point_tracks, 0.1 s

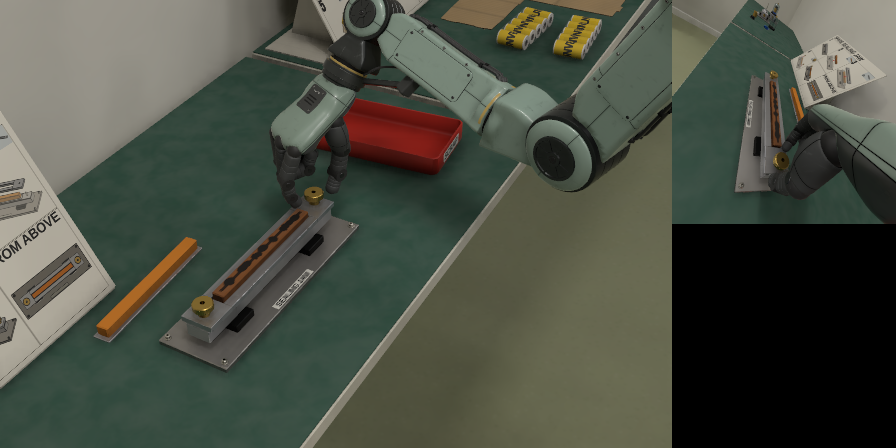R -32 -49 1401, 4 79 61, -84 35 -40, 25, tips 19 26 149, 19 88 149, 8 52 88, -13 49 79. Camera 1737, -4 -79 -61
0: (308.9, 119.1, 1.328)
1: (326.2, 184.3, 1.410)
2: (300.0, 194.6, 1.392)
3: (0.019, 0.026, 0.149)
4: (0.019, 0.088, 0.149)
5: (0.008, 0.052, 0.088)
6: (-0.013, 0.049, 0.079)

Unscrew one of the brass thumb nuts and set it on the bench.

0: (307.5, 119.0, 1.327)
1: (326.2, 184.8, 1.408)
2: (297.5, 194.1, 1.392)
4: (0.019, 0.090, 0.150)
